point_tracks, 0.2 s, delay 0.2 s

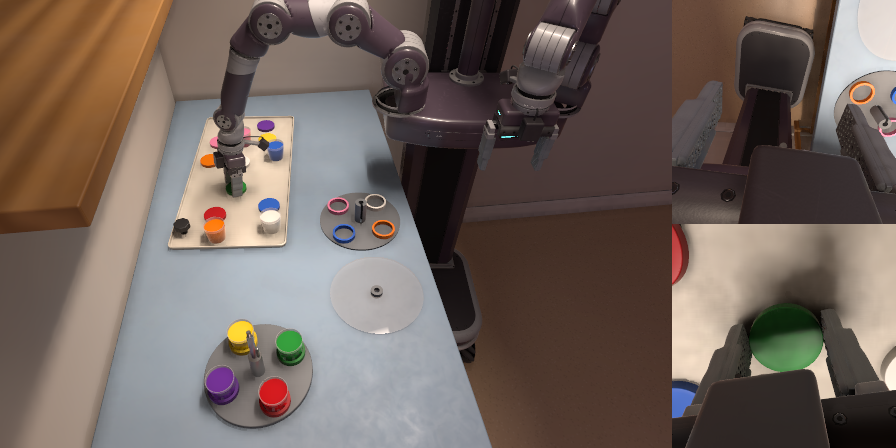R -293 -110 1268, -11 73 67, -45 -64 62, 58. L 336 -121 858, 0 70 72, -100 -1 1, 94. Base. Camera 853, 0 -70 -72
0: (230.3, 149.1, 1.188)
1: (236.8, 192.7, 1.244)
2: (228.3, 176.8, 1.293)
10: (528.1, 105.4, 0.772)
11: (479.2, 160.4, 0.858)
12: (538.3, 160.7, 0.858)
base: (0.000, 0.000, 0.000)

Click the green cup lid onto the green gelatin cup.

0: (229.3, 145.2, 1.177)
1: (235.0, 187.9, 1.237)
2: (228.1, 174.9, 1.277)
10: (528.0, 105.3, 0.772)
11: (479.1, 160.3, 0.858)
12: (538.2, 160.6, 0.858)
